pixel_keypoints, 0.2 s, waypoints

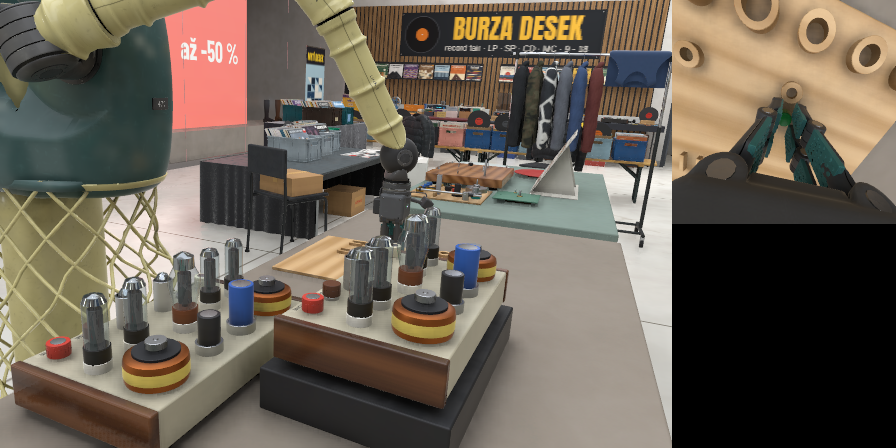R 132 70 1249, -4 97 25, -35 22 -91, 15. Base. Camera 409, 4 -97 -25

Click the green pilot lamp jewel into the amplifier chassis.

R557449490555524485552527496 B500500500
